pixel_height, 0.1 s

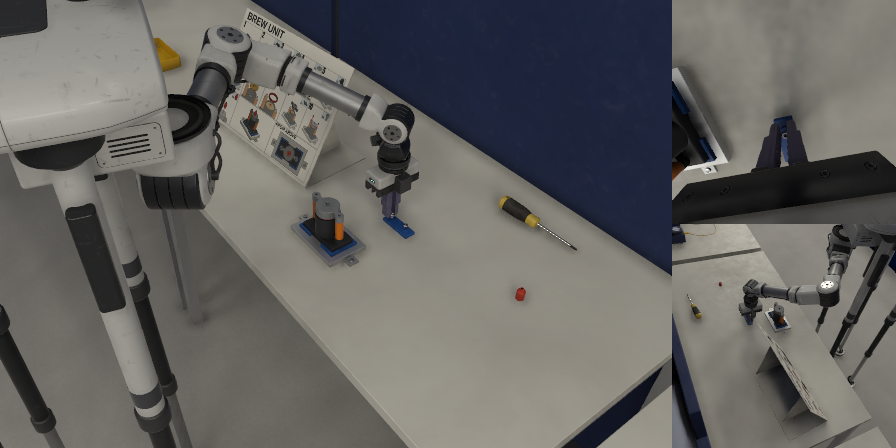R 121 957 1134, 0 100 0, 81 0 59, 10. Base. Camera 988, 0 66 75, 100 0 0

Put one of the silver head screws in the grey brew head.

R389205040500500500490 B500500500
